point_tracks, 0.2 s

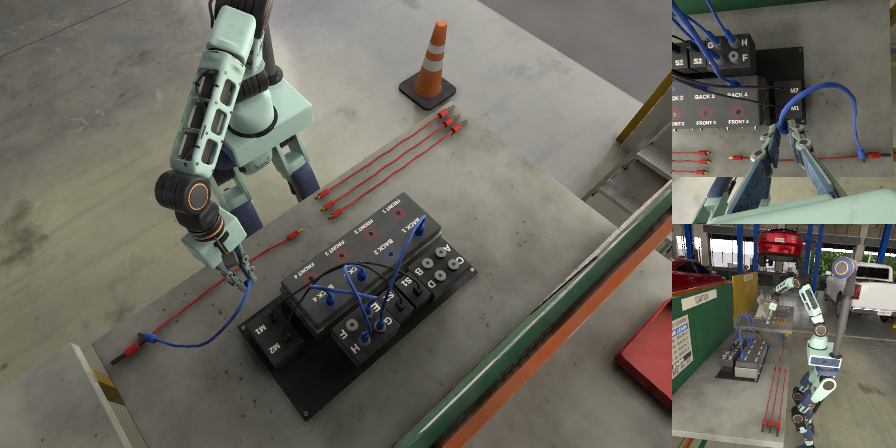R -197 117 954, 20 61 77, -62 69 -38, 16. Base. Camera 1161, -1 -50 -87
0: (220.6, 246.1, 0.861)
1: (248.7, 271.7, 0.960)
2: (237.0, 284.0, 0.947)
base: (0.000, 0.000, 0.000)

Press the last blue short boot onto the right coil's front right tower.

0: (217.4, 257.0, 0.854)
1: (247.3, 282.8, 0.950)
2: (239.6, 293.3, 0.938)
